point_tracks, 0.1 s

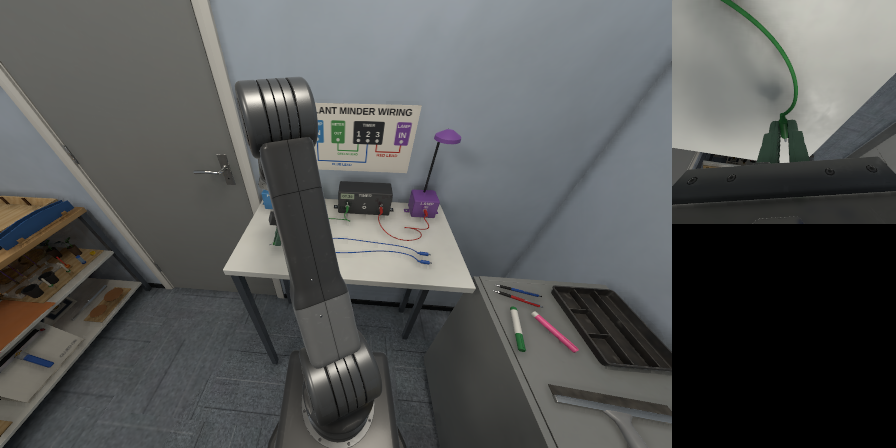R -205 59 823, -34 79 51, 36 61 -71, 9. Base. Head 1 41. Camera 1505, 0 -76 -65
0: (284.5, 211.9, 0.762)
1: (275.9, 237.1, 0.833)
2: (277.4, 242.6, 0.813)
base: (0.000, 0.000, 0.000)
head: (0.020, 0.707)

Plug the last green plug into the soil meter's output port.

0: (289.3, 210.4, 0.763)
1: (281.3, 233.9, 0.841)
2: (280.8, 237.9, 0.825)
